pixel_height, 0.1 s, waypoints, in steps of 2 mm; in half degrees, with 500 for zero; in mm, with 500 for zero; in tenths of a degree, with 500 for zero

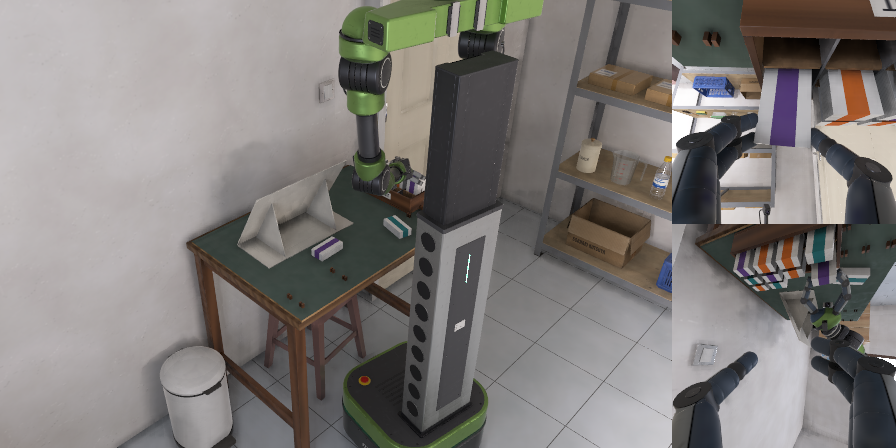R 412 1022 2301, -84 47 -26, 40 22 -89, 57, tips 0 -38 146, 12 37 147, -12 37 147. L 306 1219 2181, 55 60 59, -69 -8 72, 49, tips 0 32 144, 12 -34 146, -12 -34 146. Base. Camera 2168, 0 55 83, 100 0 0

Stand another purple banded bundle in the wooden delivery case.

R440117573500499500499t500500500i500500500m500500500 L413178467497500501486t500474491i500524494m500524494 B500500500
